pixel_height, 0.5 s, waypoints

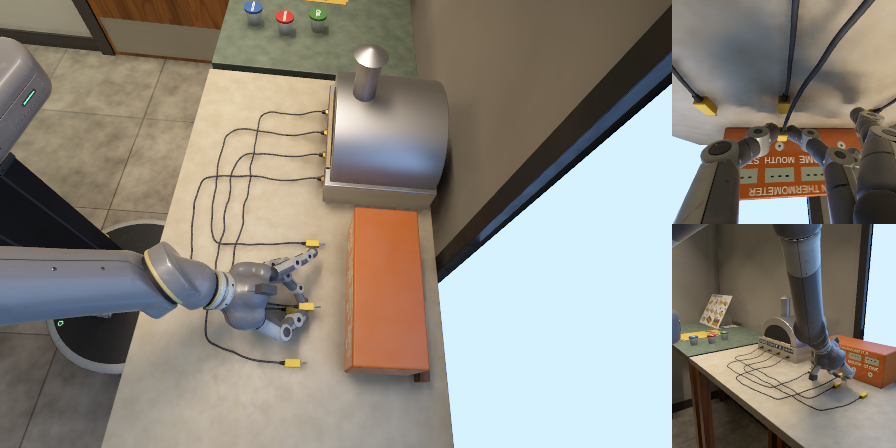R -12 692 169, 67 74 7, -3 -6 100, 6, tips 0 -18 175, 30 95 176, 0 11 177, -30 103 174. Camera 738, 8 89 45, 100 -9 0

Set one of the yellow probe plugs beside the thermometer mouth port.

R310305049498502501494t500505498i500501500m500492497r500505496
